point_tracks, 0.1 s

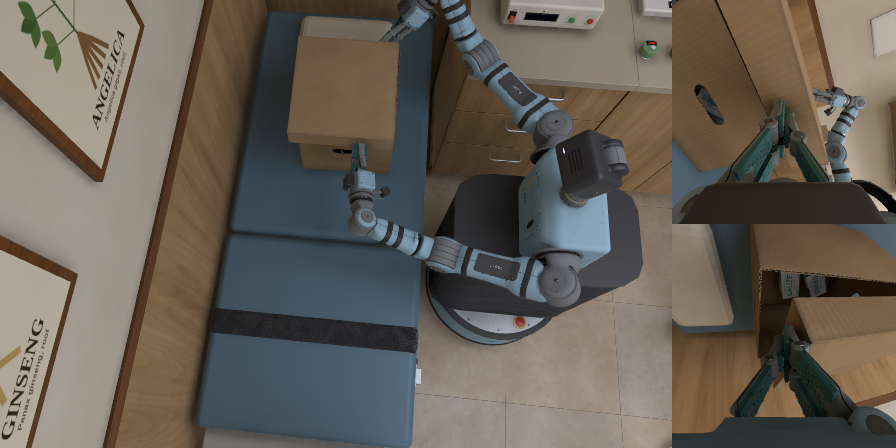R 153 -546 1575, -57 47 67, 10 85 -51, 0. L 68 -212 1494, 0 -90 44, 35 -42 -84, 0. Camera 2211, -2 -33 -94
0: (413.5, 9.9, 1.495)
1: (385.9, 37.5, 1.580)
2: (386.9, 42.0, 1.570)
10: (360.0, 184.6, 1.441)
11: (360.5, 146.0, 1.486)
12: (357.8, 149.8, 1.503)

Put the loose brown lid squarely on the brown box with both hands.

0: (418.8, 6.1, 1.499)
1: (390.7, 33.6, 1.584)
2: (391.8, 38.1, 1.574)
10: (364.2, 175.6, 1.456)
11: (365.8, 137.1, 1.497)
12: (362.9, 140.8, 1.514)
